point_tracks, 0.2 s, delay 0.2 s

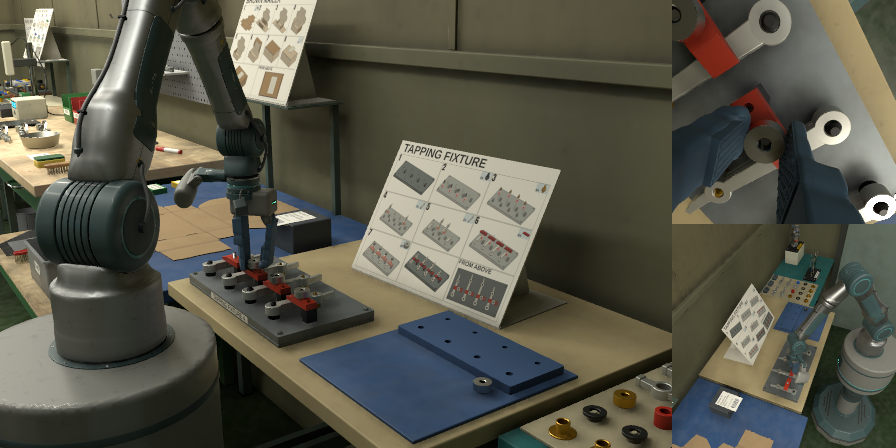R -172 76 1518, 2 96 26, -96 -5 28, 26. Base. Camera 560, -3 -96 -28
0: (244.1, 202.5, 1.486)
1: (258.3, 262.5, 1.512)
2: (236.7, 261.0, 1.524)
base: (0.000, 0.000, 0.000)

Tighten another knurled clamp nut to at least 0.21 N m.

0: (249.0, 201.5, 1.495)
1: (253.3, 261.8, 1.518)
2: (251.3, 258.8, 1.536)
